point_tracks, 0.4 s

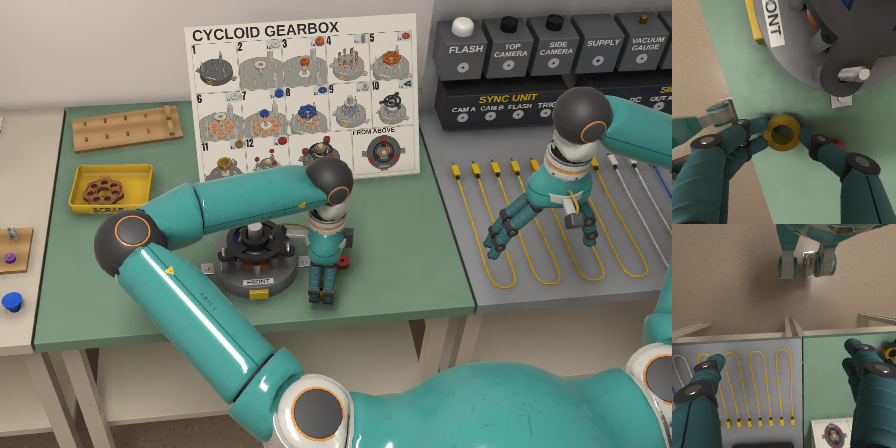R 301 26 1206, -4 69 72, -99 7 -12, 126, tips 0 -75 146, 12 74 147, -12 74 147. L -20 98 1368, -4 69 73, 10 -72 69, 32, tips 0 24 145, 12 -24 146, -12 -24 146. Base. Camera 1081, 4 -69 -72
0: (559.7, 180.7, 1.119)
1: (588.2, 237.1, 1.214)
2: (492.1, 244.1, 1.197)
3: (0.000, -0.075, 0.146)
4: (0.012, 0.074, 0.147)
5: (-0.012, 0.074, 0.147)
10: (325.3, 233.2, 1.281)
11: (324.8, 270.3, 1.386)
12: (321.3, 294.3, 1.350)
13: (0.000, 0.024, 0.145)
14: (0.012, -0.024, 0.146)
15: (-0.012, -0.024, 0.146)
base: (0.000, 0.000, 0.000)

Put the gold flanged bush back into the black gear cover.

10: (325.6, 226.2, 1.269)
11: (324.6, 267.4, 1.369)
12: (322.1, 284.7, 1.344)
13: (0.000, -0.004, 0.133)
14: (0.012, 0.000, 0.138)
15: (-0.012, -0.001, 0.138)
